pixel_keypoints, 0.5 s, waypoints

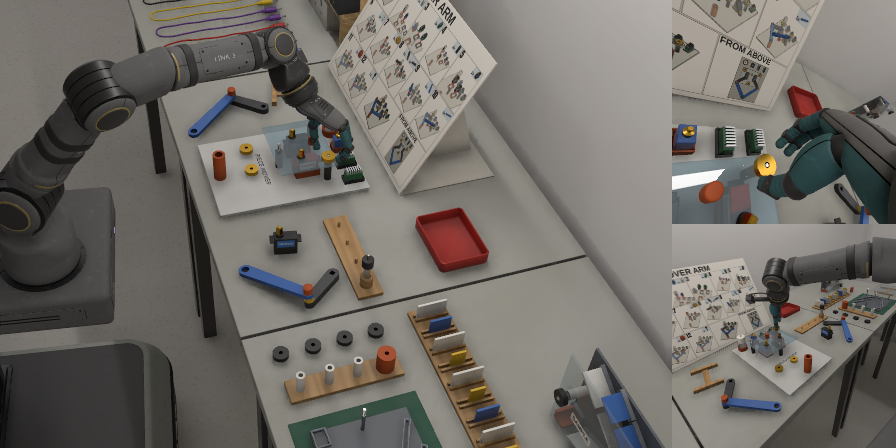R -12 -134 1625, -4 70 71, 89 35 -29, 36, tips 13 15 105, 18 63 105, 3 64 105. Camera 1134, 4 -71 -71

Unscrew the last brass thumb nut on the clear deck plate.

R493312505481379509502406499t500500500i500500500m500500500
